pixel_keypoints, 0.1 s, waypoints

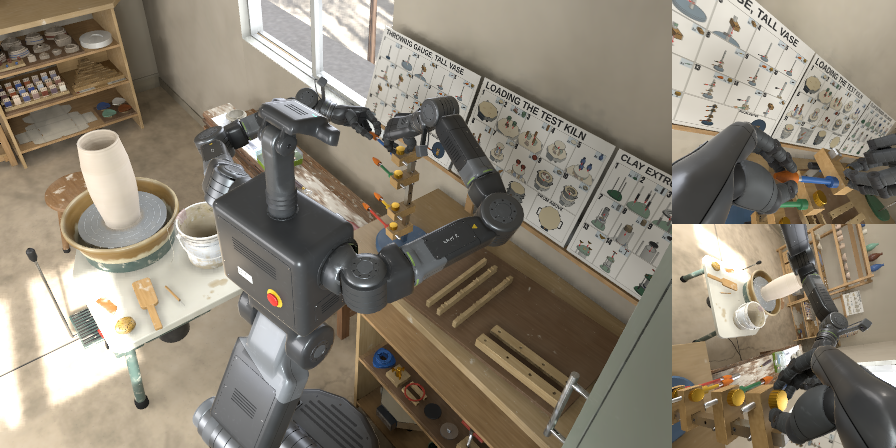R 177 -205 1603, 16 38 91, -94 -22 26, 18, tips 15 30 124, 24 65 125, 6 62 125, -10 40 61, -21 39 54. L 106 -261 1705, 52 76 -38, -84 37 -41, 8, tips 15 -35 125, 24 -56 126, 6 -59 125, -10 -43 56, -22 -41 51. Base. Camera 1315, 0 -74 -67

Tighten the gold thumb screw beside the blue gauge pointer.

R551347507566390498561384501t501511497i499494499m500494498r500501497l500501498 L513323500533366501538364499t503487496i499507497m500504498r500500500l501500501 B500500500
